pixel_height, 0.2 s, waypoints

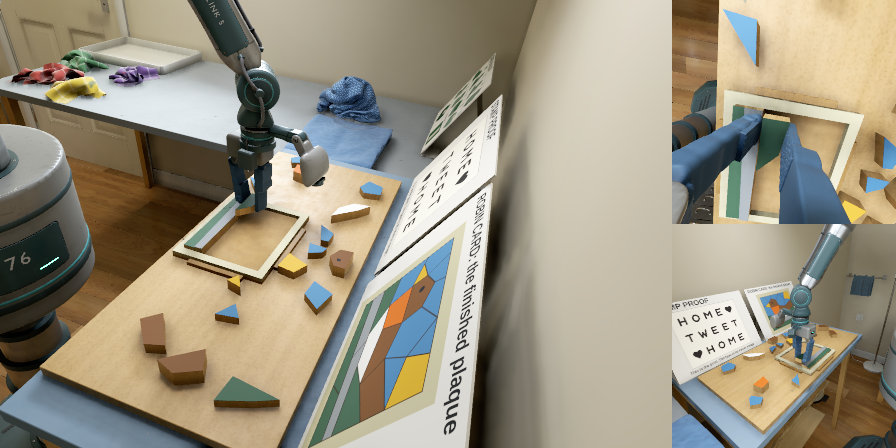R -118 499 758, 0 100 0, 90 0 -44, 27. Camera 554, 5 58 81, 100 -9 0

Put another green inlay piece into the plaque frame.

R257203054500500500498
